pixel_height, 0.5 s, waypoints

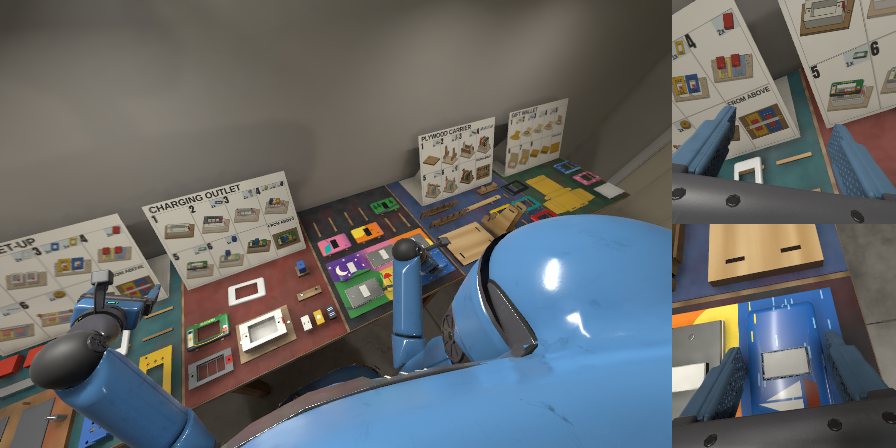R 337 697 411, 62 73 29, 42 0 -91, 75. L -487 508 223, -42 55 73, 85 51 11, 86. Base. Camera 728, 0 77 64, 100 0 0

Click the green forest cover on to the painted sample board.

R430257044500500500512 L131288220500500500500 B500500500
